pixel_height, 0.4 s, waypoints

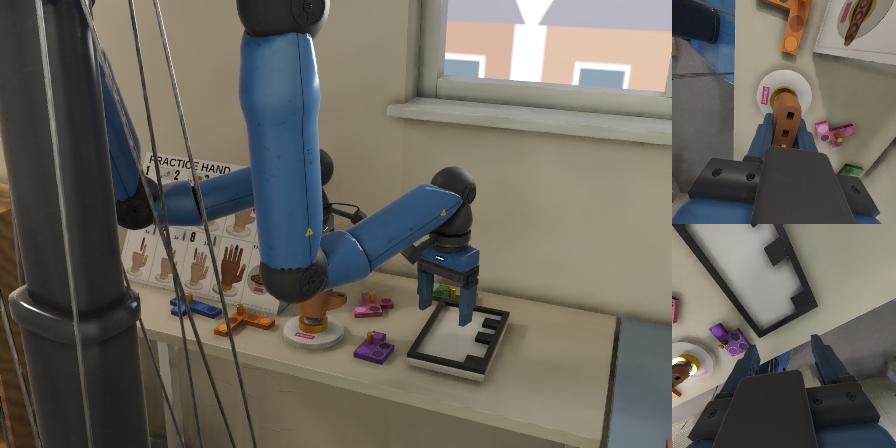R 195 609 1113, 0 100 0, 73 0 -68, 74. L -40 617 1248, 0 100 0, 37 0 93, 31. Base. Camera 741, 0 37 93, 100 0 0

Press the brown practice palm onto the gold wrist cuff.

L313282113500500500469 B500500500
